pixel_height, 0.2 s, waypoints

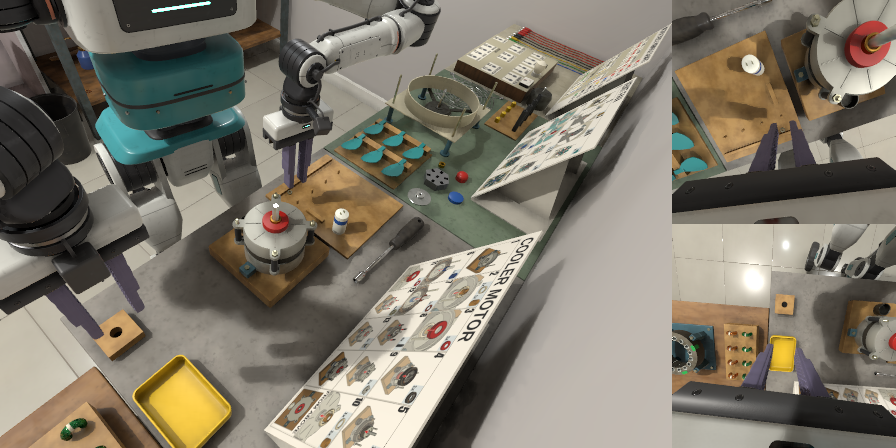R -210 453 209, 0 100 0, 69 0 72, 39. L -11 575 598, 1 100 0, -80 0 -61, 22. Base. Camera 654, 10 76 64, 99 -13 0

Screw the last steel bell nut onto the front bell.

R113312200500500500500 L292180048501487501500 B500500500
